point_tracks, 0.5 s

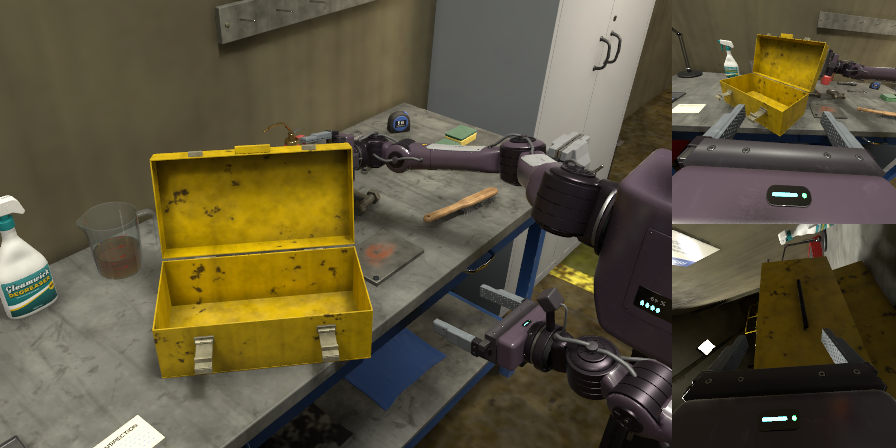R -60 -127 1406, -74 24 -63, 3 95 32, 108. L 202 134 991, -69 -28 67, 72 -38 58, 110. Camera 904, 0 -83 -55
0: (347.1, 156.3, 1.482)
1: (306.4, 136.9, 1.386)
2: (309.1, 193.3, 1.426)
10: (533.2, 339.8, 0.911)
11: (488.3, 290.4, 1.029)
12: (438.2, 328.4, 0.953)

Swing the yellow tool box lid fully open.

0: (350.8, 153.7, 1.484)
1: (310.5, 133.6, 1.387)
2: (313.0, 191.0, 1.428)
10: (532.2, 339.8, 0.912)
11: (487.4, 290.5, 1.030)
12: (437.2, 328.5, 0.954)
